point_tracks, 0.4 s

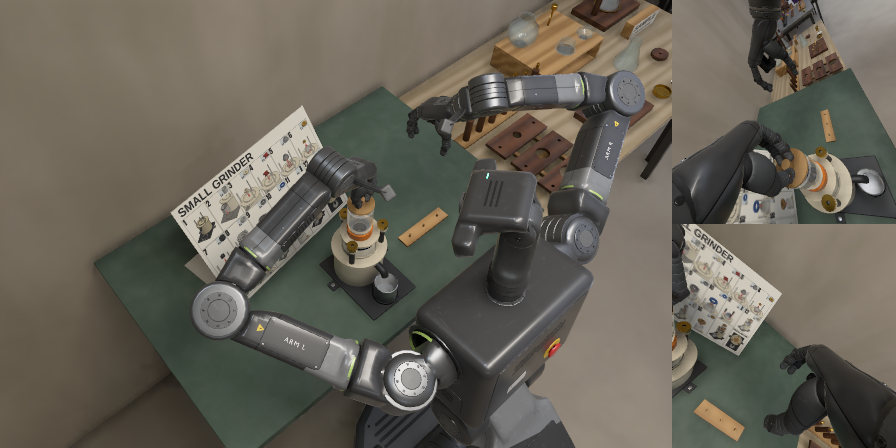R 209 -188 1333, 0 57 82, -71 -58 40, 70, tips 15 4 125, 24 89 126, 6 89 126, -10 40 66, -22 39 59. L 53 -52 1247, 1 57 82, -44 74 -51, 8, tips 15 -35 124, 24 -58 125, 6 -58 125, -10 -43 56, -22 -42 51. Base. Camera 2078, -1 -57 -82
0: (434.6, 100.3, 1.234)
1: (443.1, 150.2, 1.315)
2: (412.2, 129.5, 1.351)
3: (0.015, 0.004, 0.125)
4: (0.024, 0.089, 0.126)
5: (0.006, 0.089, 0.126)
6: (-0.010, 0.040, 0.066)
7: (-0.022, 0.039, 0.059)
10: (361.8, 161.0, 1.149)
11: (357.4, 203.0, 1.240)
12: (362.9, 193.6, 1.255)
13: (0.015, -0.035, 0.124)
14: (0.024, -0.058, 0.125)
15: (0.006, -0.058, 0.125)
16: (-0.010, -0.043, 0.056)
17: (-0.022, -0.042, 0.051)
base: (0.000, 0.000, 0.000)

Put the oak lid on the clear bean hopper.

0: (434.6, 100.3, 1.234)
1: (443.2, 150.2, 1.315)
2: (412.2, 129.5, 1.351)
5: (0.006, 0.090, 0.126)
6: (-0.010, 0.040, 0.065)
7: (-0.021, 0.039, 0.059)
10: (361.6, 164.9, 1.158)
11: (358.1, 205.0, 1.251)
12: (362.0, 198.3, 1.262)
13: (0.016, -0.044, 0.121)
14: (0.023, -0.053, 0.123)
15: (0.006, -0.054, 0.123)
16: (-0.010, -0.042, 0.056)
